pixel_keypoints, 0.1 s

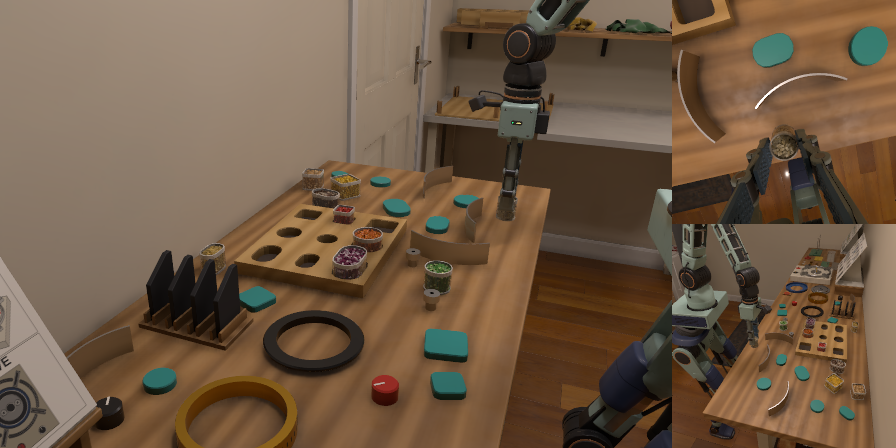R 328 -54 1111, -1 91 41, 35 -38 85, 34. Base. Camera 496, 0 -91 -41

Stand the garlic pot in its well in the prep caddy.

R664352490655451493658439487
